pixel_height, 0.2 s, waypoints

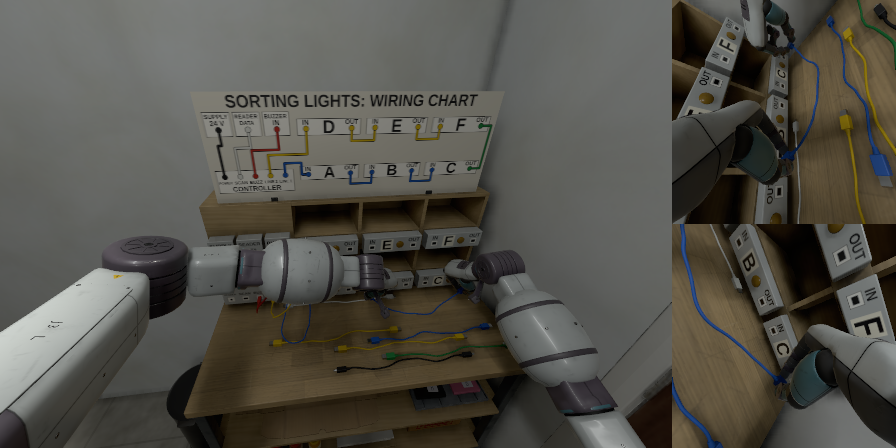R 439 608 646, 41 88 23, -50 1 87, 1, tips 22 43 153, 24 75 155, 8 56 79. L 119 605 614, -29 88 38, -80 0 -60, 1, tips 22 -44 153, 25 -75 156, 9 -56 79. Base. Head 0 29. Camera 695, 0 48 88, 100 0 0

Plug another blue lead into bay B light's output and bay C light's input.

R461286092500493500499t502510497i502488497m500500500 L373291096500514500499t501488497i501514495m500500500 B500500500
